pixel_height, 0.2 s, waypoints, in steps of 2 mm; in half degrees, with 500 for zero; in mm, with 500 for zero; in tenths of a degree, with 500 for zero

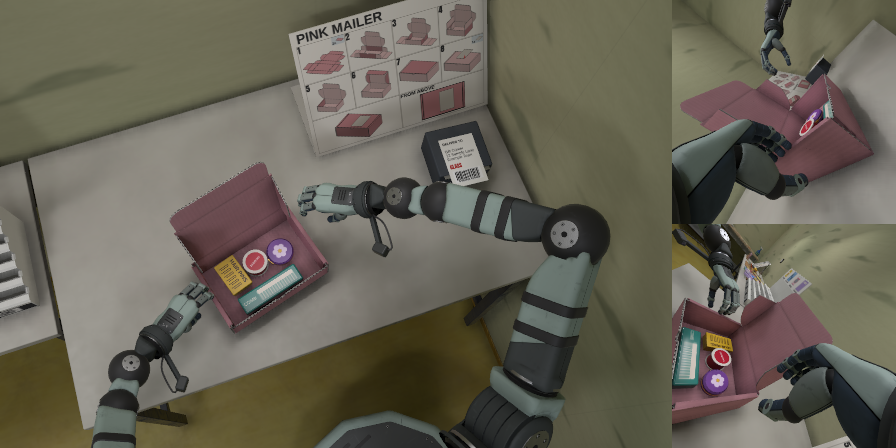R -30 1160 420, -32 95 7, -92 -32 20, 40, tips 13 13 105, 18 65 105, 4 66 105, -10 66 102. L -262 1273 266, 24 88 41, -46 47 -75, 36, tips 13 -15 104, 18 -63 105, 3 -64 105, -11 -64 102. Base. Camera 2143, 0 95 33, 100 0 0

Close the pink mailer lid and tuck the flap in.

R308205505497514494499t500500500i500500500m500499501r500500500 L203307427496500502485t500499500i500508499m500501500r500500500 B500500500
